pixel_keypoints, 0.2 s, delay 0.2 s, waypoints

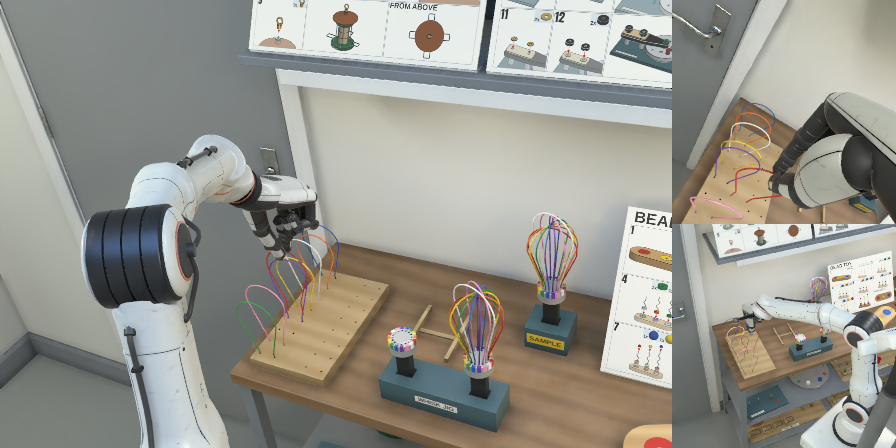R -99 42 1483, 14 80 58, 55 -55 63, 0, tips 21 57 177, 23 78 179, 9 62 101, -14 58 90, -30 56 81. Base. Camera 1098, -14 -81 -57

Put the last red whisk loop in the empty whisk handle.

R445424469452513470459504471t501504499i501496499m500500501r500500501l500500500 B500500500
